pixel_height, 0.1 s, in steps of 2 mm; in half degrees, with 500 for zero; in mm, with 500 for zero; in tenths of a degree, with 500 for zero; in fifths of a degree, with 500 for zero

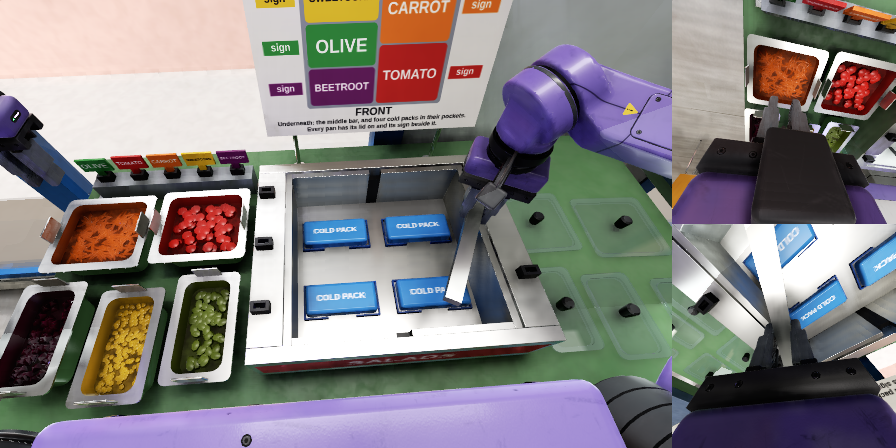R 225 413 284, 0 100 0, -91 0 41, 21. L -450 366 318, -1 100 0, 100 1 8, 18. Base. Head -4 58. Camera 1359, 0 85 53, 100 0 0

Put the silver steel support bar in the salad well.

R444214472500479501486 L043174496500500500500 B500500500 E500500
